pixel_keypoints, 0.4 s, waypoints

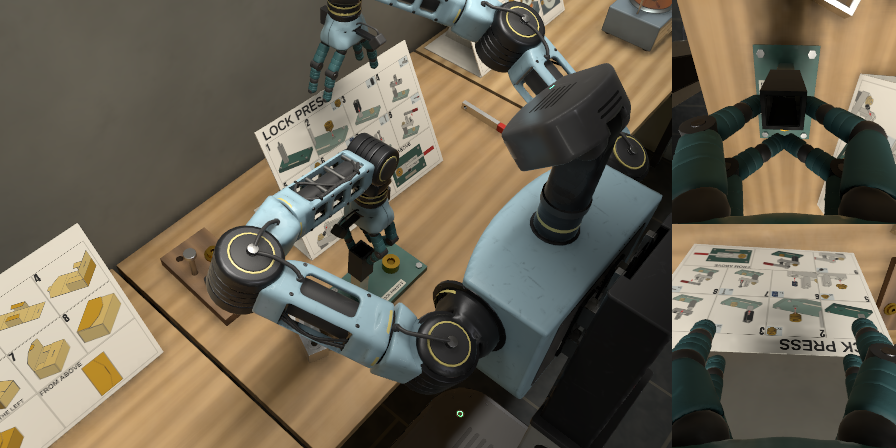R 15 -283 1288, 0 63 78, -68 57 -46, 112, tips 19 -66 131, 19 66 131, -19 66 131, -19 -66 131. L 58 41 1249, 1 65 76, -74 -51 44, 27, tips 18 21 130, 19 -22 131, -19 -5 125, -19 6 125. Base. Camera 1156, 0 -63 -78

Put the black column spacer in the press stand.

R507194500i500500500r500500500 L531497536523552530536565536t500479492i500533484m500513493r500487493 B500500500
